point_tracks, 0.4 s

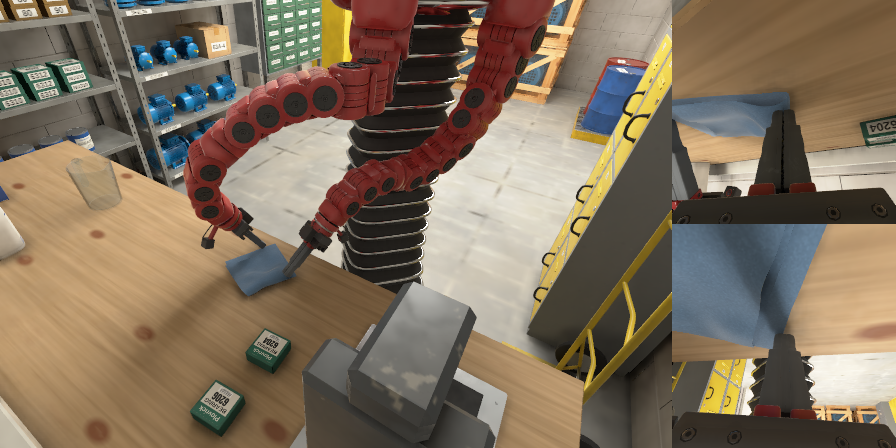R -216 56 1007, 36 47 80, -67 -47 58, 0. L -124 122 916, -61 78 13, 53 53 -66, 0. Camera 1583, 2 -79 -62
0: (234.9, 222.8, 0.911)
1: (261.6, 244.4, 1.002)
2: (257.8, 240.9, 1.013)
10: (315.3, 234.3, 0.900)
11: (289.1, 272.5, 0.909)
12: (285.6, 267.7, 0.922)

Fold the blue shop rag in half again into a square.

0: (237.8, 222.5, 0.878)
1: (265.4, 245.3, 0.968)
2: (260.7, 241.1, 0.982)
10: (315.7, 236.2, 0.904)
11: (290.0, 274.8, 0.912)
12: (285.8, 268.9, 0.928)
